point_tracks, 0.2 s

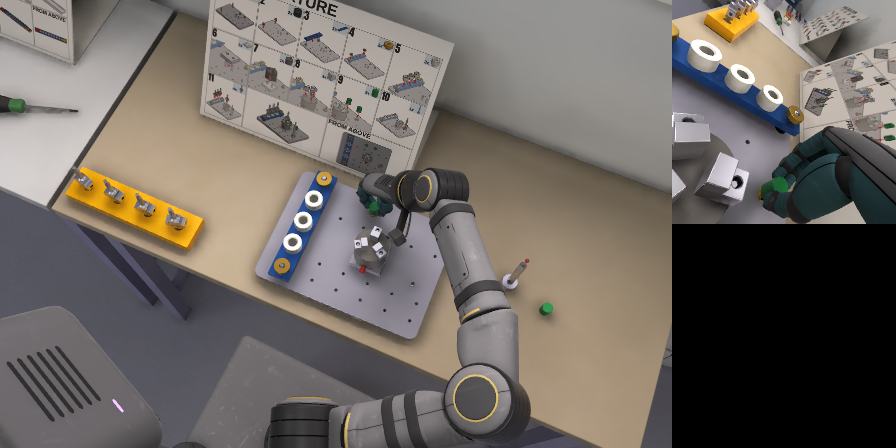R 67 -28 1177, -2 43 90, -70 -65 29, 11, tips 11 28 104, 16 53 105, 4 52 104. Base. Camera 1126, 1 -38 -93
0: (379.0, 172.9, 1.068)
1: (379.7, 212.6, 1.172)
2: (366.9, 201.1, 1.181)
3: (0.011, 0.028, 0.104)
4: (0.016, 0.053, 0.105)
5: (0.004, 0.052, 0.104)
base: (0.000, 0.000, 0.000)

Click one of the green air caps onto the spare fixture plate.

0: (378.7, 174.0, 1.071)
1: (377.1, 211.3, 1.177)
2: (368.9, 203.9, 1.183)
3: (0.012, 0.042, 0.100)
4: (0.016, 0.048, 0.103)
5: (0.004, 0.045, 0.102)
